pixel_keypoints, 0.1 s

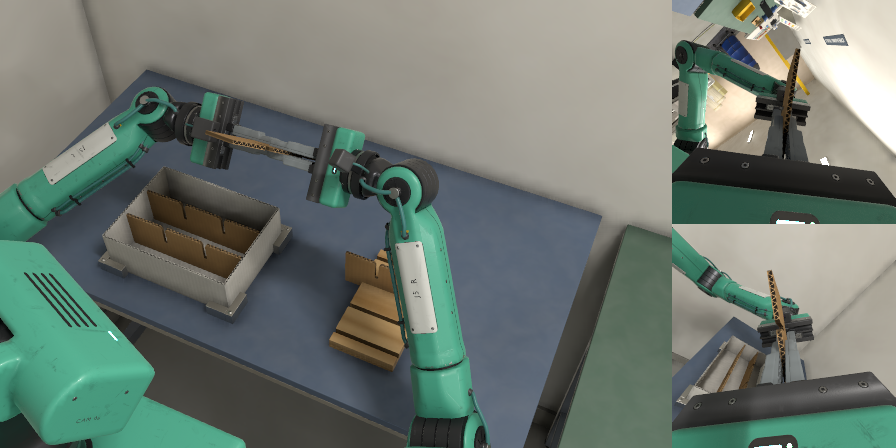R -85 -109 1146, -88 -28 39, 24 -96 -13, 5. L -101 -118 1180, 89 28 -36, 25 -96 -14, 5. Base. Camera 2013, 0 -66 -75

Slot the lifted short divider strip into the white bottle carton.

R514419500437418502447358498 L368356500435374500431393500 B500500500
